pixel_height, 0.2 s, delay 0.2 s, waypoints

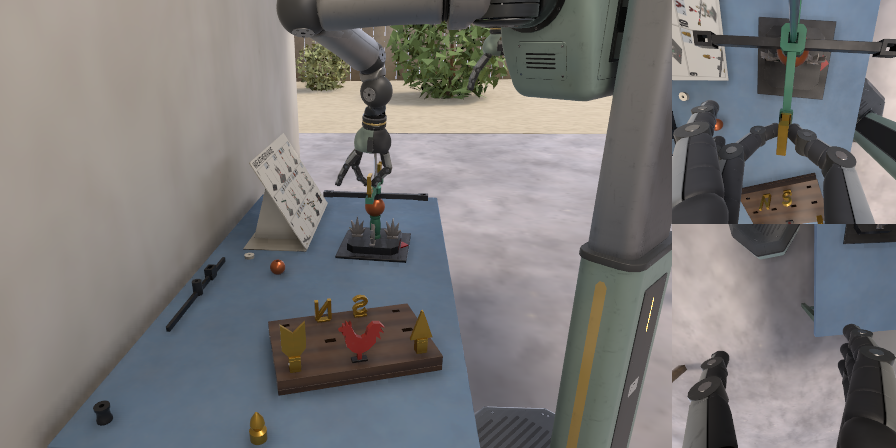R 488 176 1610, 0 100 0, -99 0 16, 126, tips 0 -75 145, 23 74 147, 0 74 147, -23 74 147. L 80 374 1266, -5 99 16, 98 8 -19, 4, tips 0 12 144, 23 -79 145, 0 -10 146, -23 -79 145. Base. Camera 609, -1 36 93, 100 2 0

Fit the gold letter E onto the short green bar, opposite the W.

R494083434 L369182229500500501496t500485493i500500500m500524487r500500500 B500500500
